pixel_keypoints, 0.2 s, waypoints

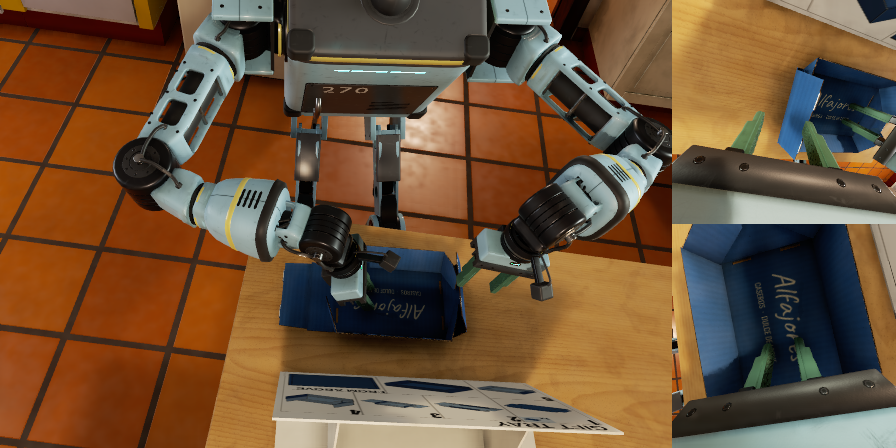R 57 129 1044, 35 55 76, -4 82 -57, 30. L 247 100 992, -31 54 78, -95 -20 -23, 54. Base. Camera 942, 9 -57 -82

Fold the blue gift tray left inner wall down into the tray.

R508561510529589511529629508 L677533500621580501659591500 B500500500
